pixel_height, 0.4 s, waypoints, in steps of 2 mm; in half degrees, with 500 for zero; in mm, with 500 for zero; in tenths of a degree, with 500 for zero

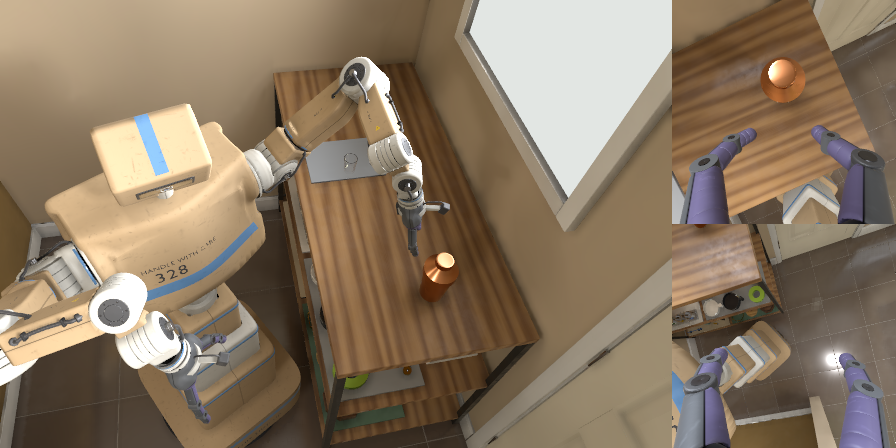R -167 966 334, 29 95 10, -8 13 -99, 126, tips 0 -74 146, 0 74 147. L 277 1055 732, 27 96 -6, -19 0 -98, 64, tips 0 40 146, 0 -40 146. Base. Camera 2182, 6 81 59, 100 -7 0

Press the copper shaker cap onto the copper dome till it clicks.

done
